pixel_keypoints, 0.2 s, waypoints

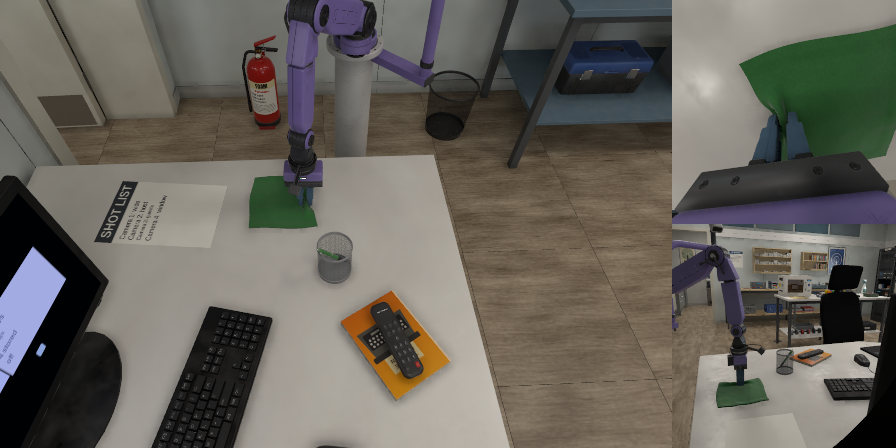R -81 -67 1201, 0 61 79, -100 0 -1, 14. Camera 924, 1 -61 -79

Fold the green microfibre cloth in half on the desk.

R466414502474461502464461502
